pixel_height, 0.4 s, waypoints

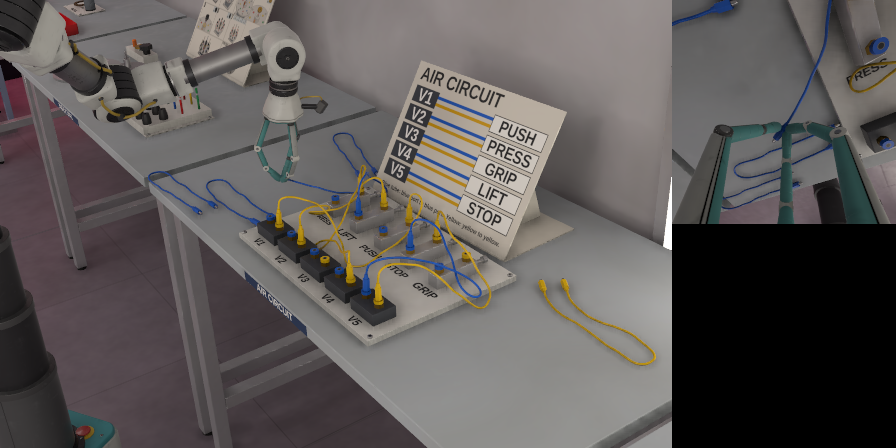R -180 848 1790, -12 99 7, -45 0 -89, 5, tips 0 -11 198, 6 6 197, -3 7 197. Base. Camera 902, -3 48 88, 100 7 0

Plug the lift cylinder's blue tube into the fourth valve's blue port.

R280170066500502493509t500520492i482487491m516485491
